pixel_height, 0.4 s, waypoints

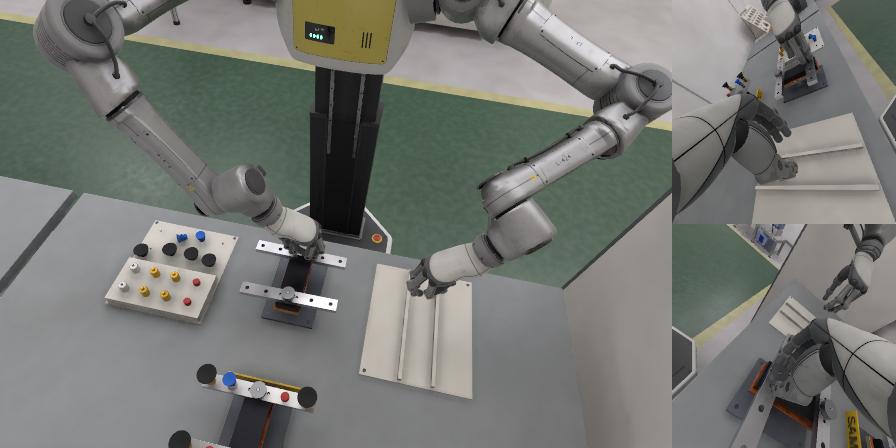R -37 758 488, -1 100 0, 99 1 -15, 21, tips 15 29 134, 26 67 135, 7 66 135, -11 43 66. L 240 726 388, 0 100 0, 98 0 18, 40, tips 14 -23 134, 26 -79 135, 7 -79 135, -11 -43 71. Base. Camera 860, 4 80 60, 100 -5 0

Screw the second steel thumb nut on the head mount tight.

R301249102500597499485t501519494i498492498m499491496r500501495 L431285134t500500500i500500500m500500500r500500500 B500500500
